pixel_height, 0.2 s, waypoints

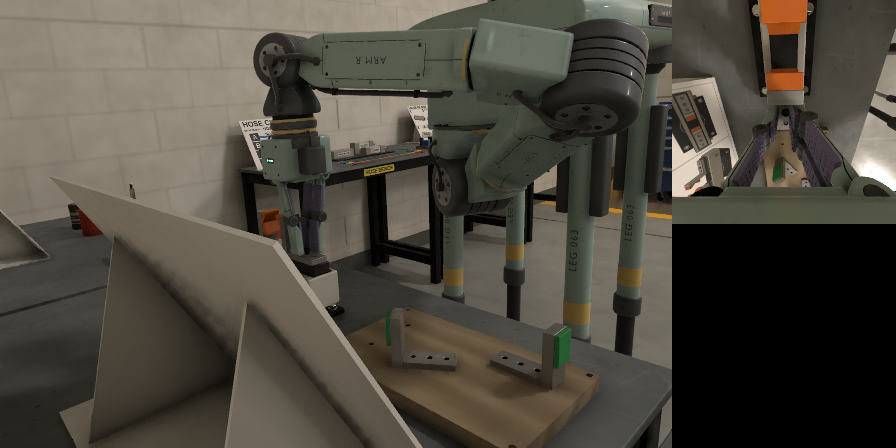R -59 187 664, 0 100 0, 78 0 62, 14. Base. Camera 315, -2 24 97, 100 7 0

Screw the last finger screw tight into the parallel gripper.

R303240129500500500486 B500500500
